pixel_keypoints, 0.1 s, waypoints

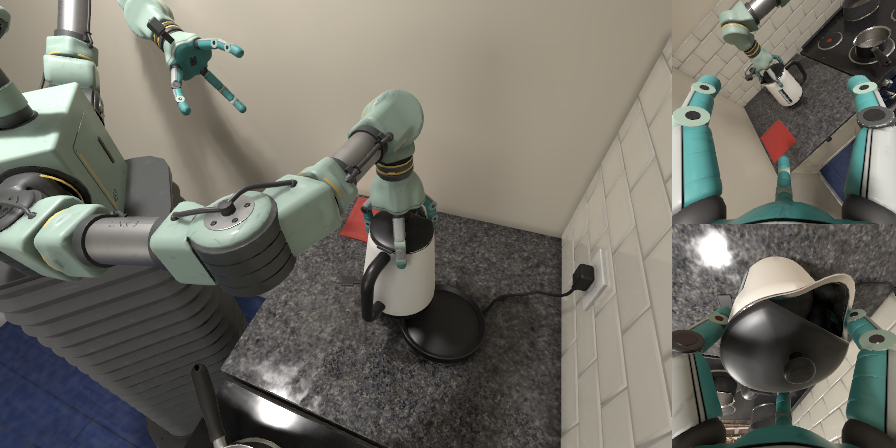R 123 25 667, 18 74 65, 80 27 -54, 114, tips 0 -67 147, 58 32 147, -54 30 147. L -224 -262 688, 69 70 -18, -70 57 -43, 142, tips 0 82 147, 71 -41 147, -71 -41 147. Camera 727, -8 -70 -71

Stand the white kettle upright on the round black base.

R600462439571525444632558447t500541496i453471491m545470487 L349244501350326500418275500
